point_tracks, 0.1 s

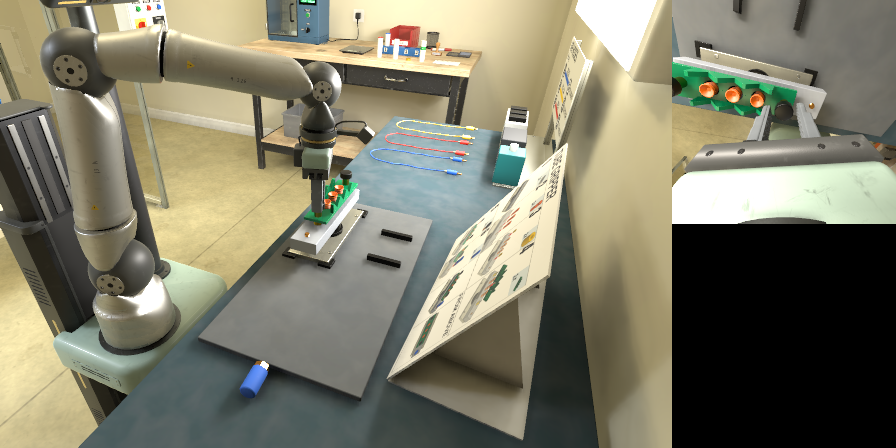R -35 -47 822, -3 85 53, -7 53 -84, 36. Camera 529, 2 -84 -54
0: (317.5, 142.4, 0.758)
1: (318.7, 193.0, 0.846)
2: (315.8, 206.6, 0.799)

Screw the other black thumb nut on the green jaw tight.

0: (317.0, 142.5, 0.757)
1: (318.2, 192.9, 0.845)
2: (316.2, 206.7, 0.799)
